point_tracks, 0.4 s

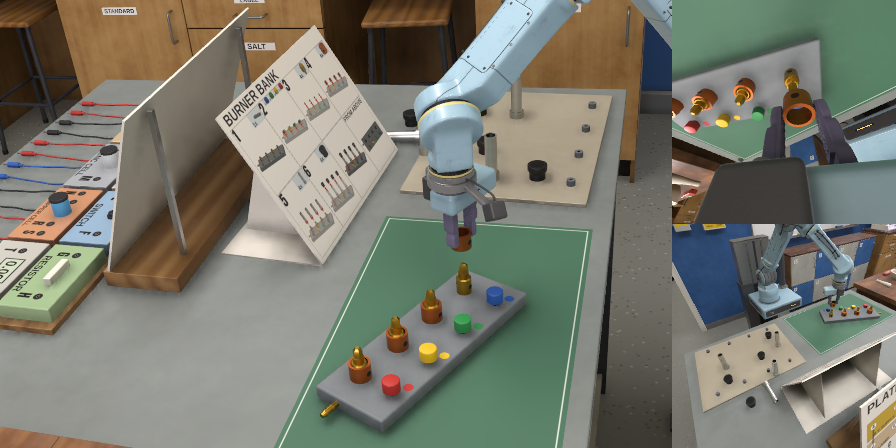R 174 19 1348, 11 85 52, 70 -44 56, 30. Base. Camera 860, -11 -85 -52
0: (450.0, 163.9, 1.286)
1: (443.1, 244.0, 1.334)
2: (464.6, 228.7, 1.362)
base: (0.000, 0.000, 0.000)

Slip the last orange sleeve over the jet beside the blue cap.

0: (450.6, 192.0, 1.304)
1: (445.7, 268.5, 1.354)
2: (462.8, 256.1, 1.377)
